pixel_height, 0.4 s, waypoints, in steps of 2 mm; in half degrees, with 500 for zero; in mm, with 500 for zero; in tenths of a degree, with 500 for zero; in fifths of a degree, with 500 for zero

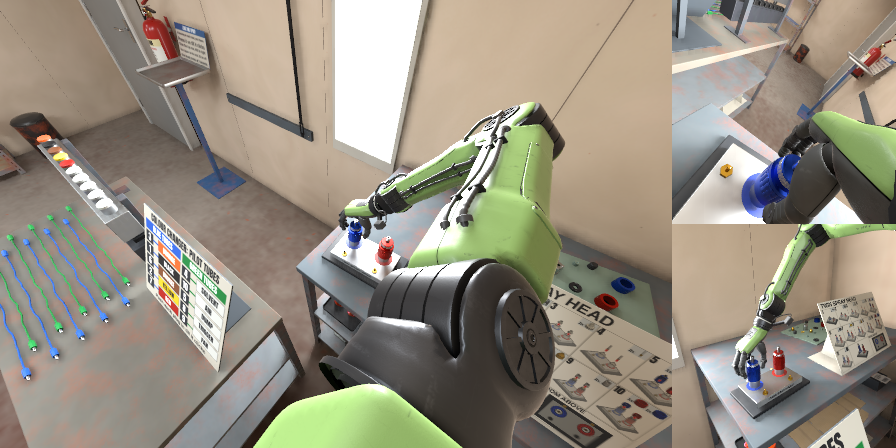R 60 649 517, 0 100 -1, -82 0 57, 58, tips 14 10 124, 23 83 125, 6 83 125, -10 40 66. Base. Head -52 50. Camera 1587, 0 77 64, 100 0 0

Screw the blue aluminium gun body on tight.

R354229471510467496499t500500500i500500500m500500500r500500500 B500500500
